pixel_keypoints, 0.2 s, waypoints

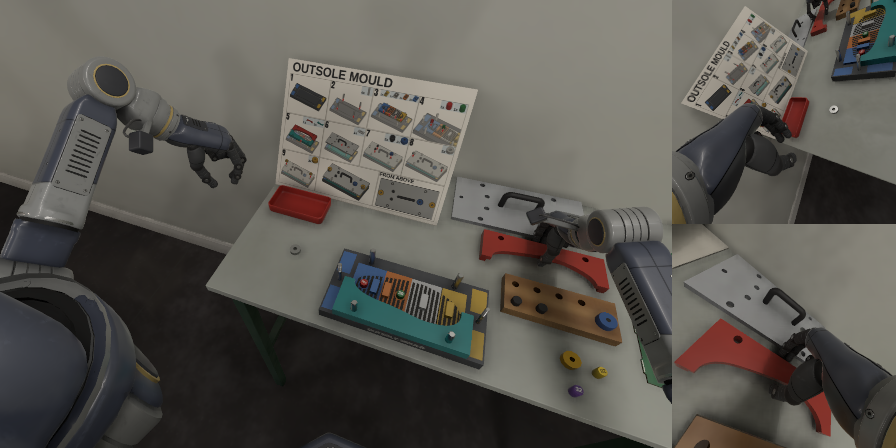R 445 56 717, 0 64 77, 34 -72 60, 46, tips 15 16 125, 24 77 125, 6 76 125, -10 40 66, -22 39 60. L -222 -89 651, 0 64 77, -91 33 -27, 24, tips 15 -27 125, 23 -66 125, 7 -66 125, -10 -40 66, -21 -39 59. Base. Camera 607, 0 -64 -77

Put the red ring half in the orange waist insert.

R733482500704553503703522497t500504500i500495500m500495500r500500500l500500500 L368352500375437499400425501t500501500m500500500r500500500l500500499 B500500500
